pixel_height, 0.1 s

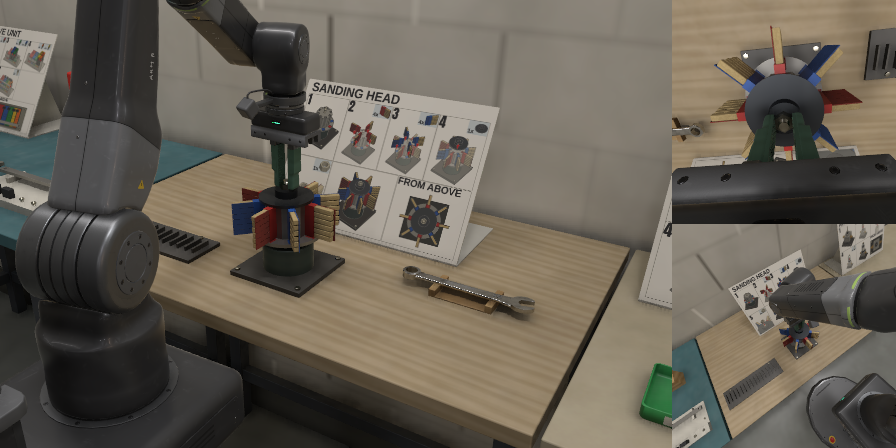R -81 430 1104, 0 100 0, -84 0 54, 18. Base. Camera 603, 0 42 91, 100 -1 0

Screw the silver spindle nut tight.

R286179174500550500482 B500500500
